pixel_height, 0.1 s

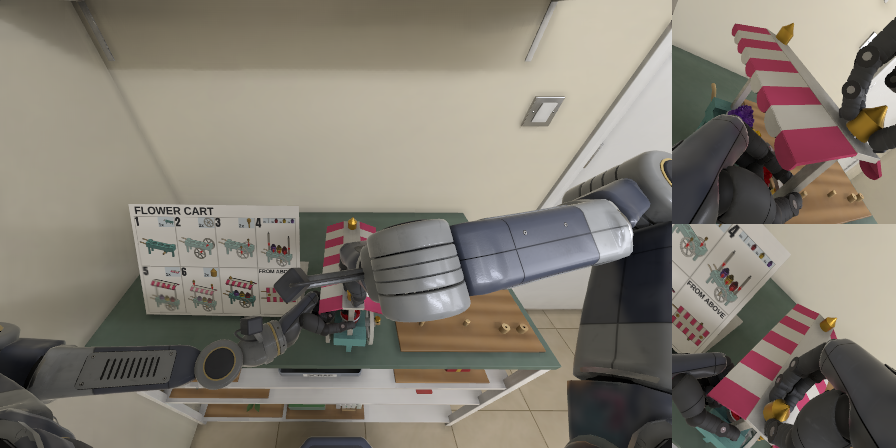R 31 357 227, 1 100 0, -16 0 99, 12, tips 15 32 124, 23 60 125, 6 58 125, -10 43 56, -22 42 51. L 27 455 229, 96 26 -8, -8 0 -100, 0, tips 15 -34 124, 16 -54 126, 7 -45 63, -10 -43 56, -22 -42 51. Base. Head 0 41. Camera 611, 0 66 75, 100 0 0

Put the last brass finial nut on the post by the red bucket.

R353291253500500500488t501505499i500498500m500498500r500500500l500500500 L348317155500500500499t500483494i503517493m500500500r500500500l501500500 B500500500
